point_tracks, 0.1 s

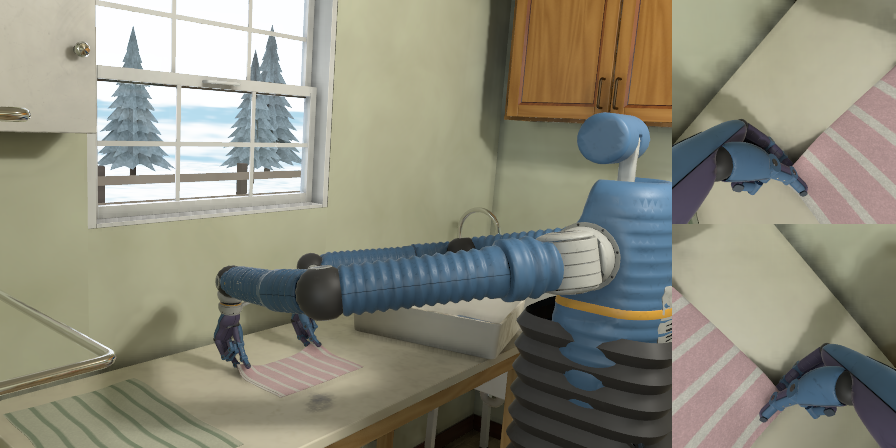R -68 365 1968, 38 89 -25, -63 45 63, 8, tips 16 21 145, 15 52 142, 6 36 74, -9 32 64. L -255 386 1769, 38 89 -25, 63 -44 -63, 6, tips 16 -23 145, 15 -53 142, 6 -36 71, -9 -32 64. Camera 703, 5 -99 -16
0: (298.1, 306.6, 1.998)
1: (315.3, 341.5, 1.959)
2: (309.8, 344.5, 1.977)
3: (0.016, 0.021, 0.145)
4: (0.015, 0.052, 0.142)
5: (0.006, 0.036, 0.074)
6: (-0.009, 0.032, 0.064)
10: (227.2, 323.3, 1.799)
11: (244.5, 362.7, 1.761)
12: (239.3, 365.6, 1.777)
13: (0.016, -0.023, 0.145)
14: (0.015, -0.053, 0.142)
15: (0.006, -0.036, 0.071)
16: (-0.009, -0.032, 0.064)

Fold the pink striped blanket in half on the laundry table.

0: (298.8, 306.2, 1.996)
1: (317.2, 340.5, 1.954)
2: (309.5, 344.6, 1.978)
3: (0.015, 0.017, 0.144)
4: (0.015, 0.067, 0.142)
5: (0.006, 0.035, 0.078)
6: (-0.009, 0.031, 0.071)
10: (227.9, 323.1, 1.795)
11: (246.6, 361.8, 1.753)
12: (238.8, 366.2, 1.778)
13: (0.015, -0.017, 0.145)
14: (0.015, -0.066, 0.142)
15: (0.007, -0.035, 0.079)
16: (-0.009, -0.032, 0.070)
